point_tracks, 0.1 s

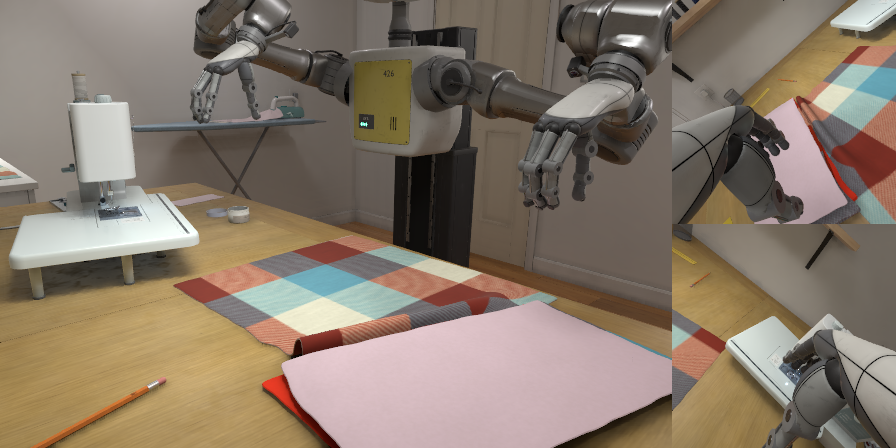R -210 -220 1030, 0 97 26, -77 17 -62, 104, tips 9 -10 133, 25 112 135, 7 113 135, -11 113 131. L 287 -40 665, -1 96 26, 87 -13 48, 64, tips 12 -11 134, 25 -91 136, 6 -91 135, -11 -92 131. Camera 324, 0 -97 -26
0: (227.4, 50.9, 0.998)
1: (257.2, 112.6, 1.068)
2: (202.3, 114.9, 0.991)
3: (0.009, -0.010, 0.133)
4: (0.025, 0.112, 0.135)
5: (0.007, 0.113, 0.135)
6: (-0.011, 0.113, 0.131)
10: (567.4, 96.9, 0.634)
11: (576.2, 188.9, 0.685)
12: (533.7, 195.1, 0.645)
13: (0.012, -0.011, 0.134)
14: (0.025, -0.091, 0.136)
15: (0.006, -0.091, 0.135)
16: (-0.011, -0.092, 0.131)

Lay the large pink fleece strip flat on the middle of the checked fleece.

0: (227.3, 50.9, 0.998)
1: (257.2, 112.6, 1.068)
2: (202.3, 114.9, 0.991)
10: (586.6, 134.1, 0.614)
11: (595.5, 226.4, 0.664)
12: (550.7, 234.5, 0.625)
13: (0.012, -0.010, 0.134)
15: (0.006, -0.092, 0.135)
